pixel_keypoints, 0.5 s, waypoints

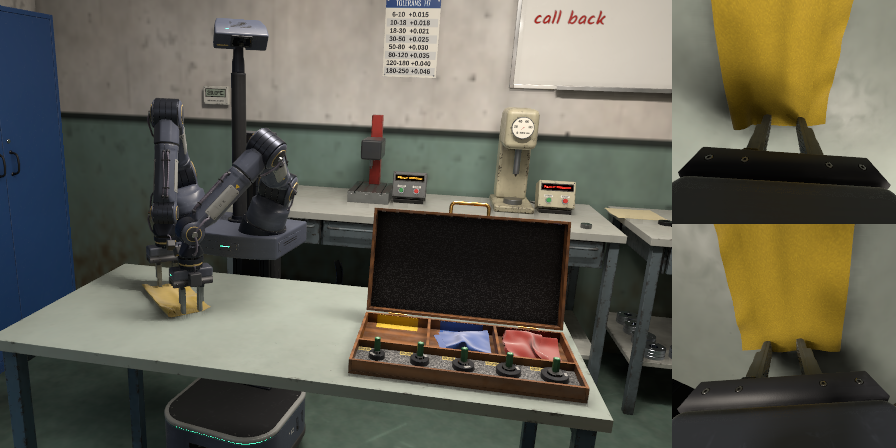R -534 183 1765, -4 97 24, -85 9 -52, 35. L -407 236 1570, -4 97 24, 85 -9 52, 36. Base. Camera 636, 3 -97 -24

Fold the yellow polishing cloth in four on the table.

R332530501344582503324587501 L358564503369621505347627502 B500500500
